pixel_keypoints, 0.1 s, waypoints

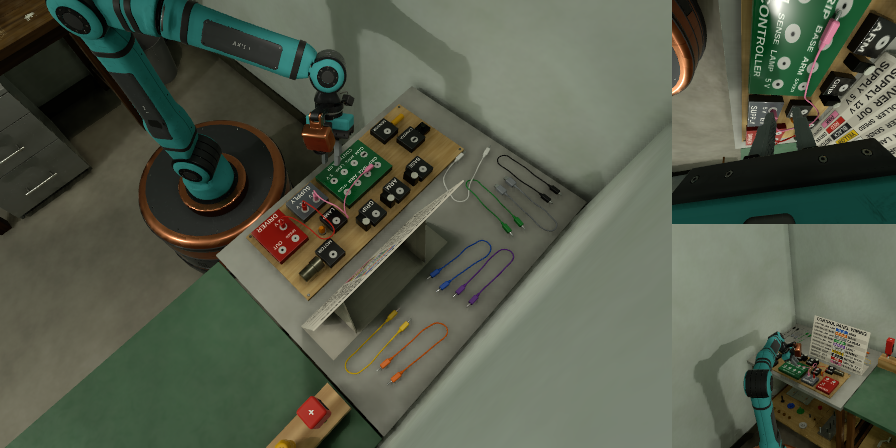R -13 -169 1093, 2 82 58, 94 18 -29, 24. Camera 1019, -7 -43 -90

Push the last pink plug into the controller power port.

R502341480496396501511403499
